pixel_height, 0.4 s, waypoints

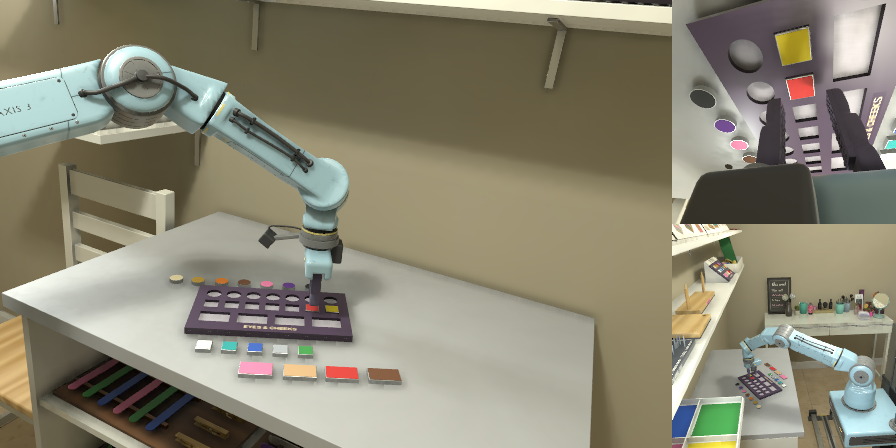R 4 431 847, 0 100 0, 7 0 -100, 33. Camera 478, 4 34 94, 99 -10 0

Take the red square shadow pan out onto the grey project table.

R312297028500500500500
